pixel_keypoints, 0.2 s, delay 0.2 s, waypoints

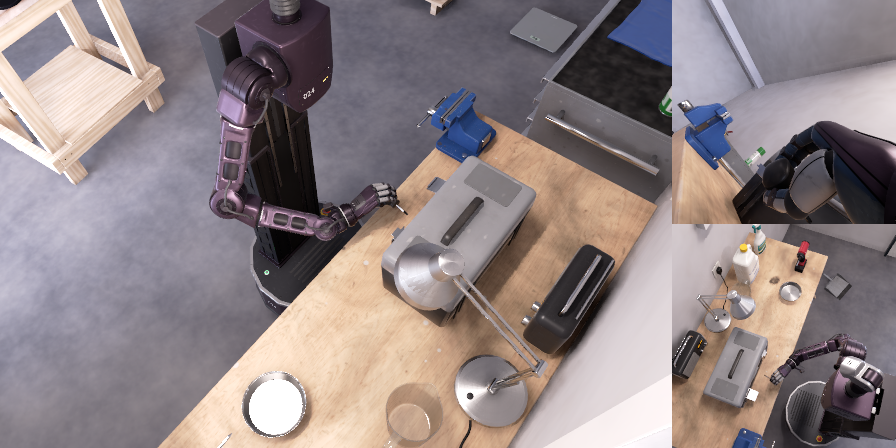R 144 -77 1472, 85 -4 53, 33 -75 -57, 26, tips 12 17 104, 18 55 105, 3 57 105, -11 53 102, -23 53 92. Camera 2183, -4 -52 -85

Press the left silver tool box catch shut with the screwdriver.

R526445524559452518563439525t502533488i499483494m501490496r501496498l500500500
